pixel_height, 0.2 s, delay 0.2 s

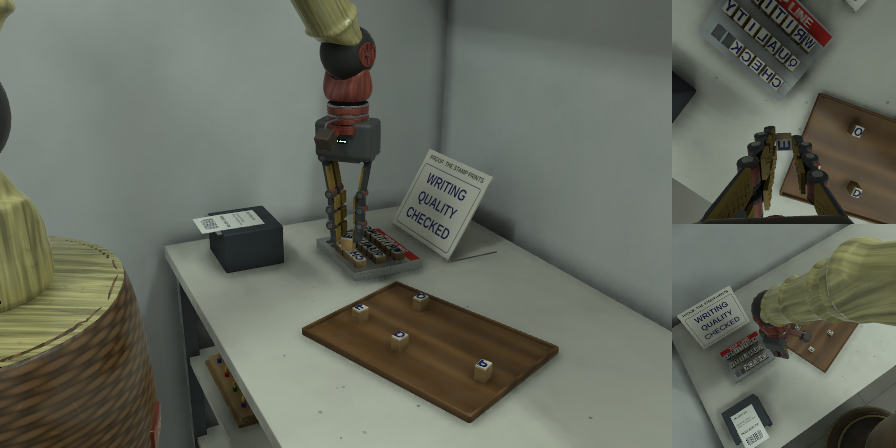R 18 415 1024, 0 100 -1, 92 -1 -38, 19. Base. Camera 531, 0 37 93, 100 0 0

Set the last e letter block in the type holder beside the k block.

R340210112501446498490 B500500500
